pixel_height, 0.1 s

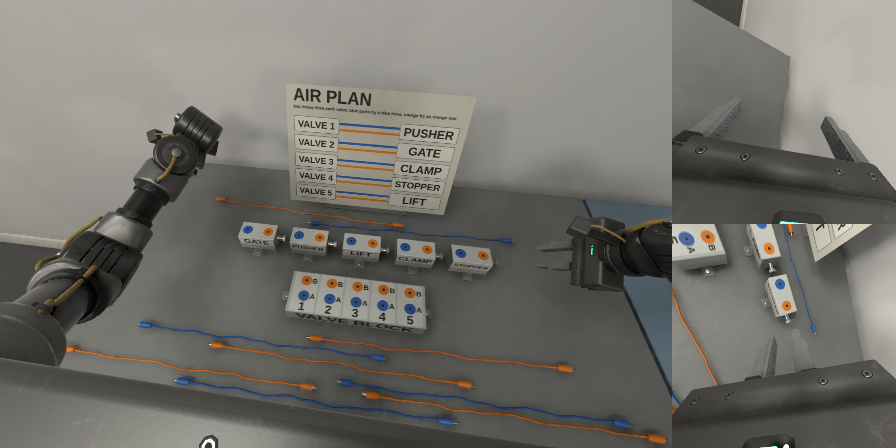R 400 508 296, -22 86 45, 21 -41 89, 22. L -370 540 637, -43 72 55, 18 -53 83, 110. Base. Camera 698, 0 81 59, 100 0 0

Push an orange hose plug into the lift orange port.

R544256190 L197155153476495509500 B500500500
